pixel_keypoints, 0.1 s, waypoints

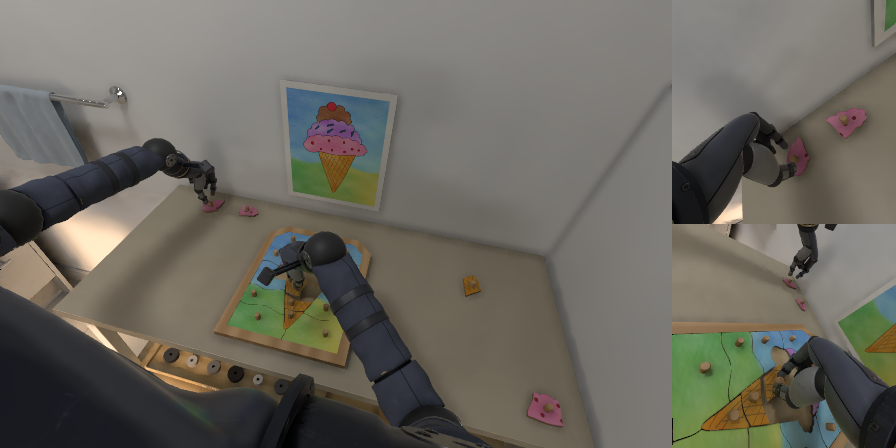R -96 129 757, -6 72 69, -50 -62 60, 2, tips 15 32 125, 16 55 126, 7 44 66, -10 42 59, -21 41 53. L -367 -82 959, -4 73 69, -25 66 -71, 12, tips 15 -28 125, 15 -66 125, 6 -43 74, -10 -40 66, -21 -39 59. Base. Camera 656, 4 -73 -68

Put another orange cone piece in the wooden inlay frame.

R456534506458590508455582503t501507498i501492497m500500499l500500499 L363403500369462496377450503t500500500i500500500m500501499r500500499l501500499 B500500500
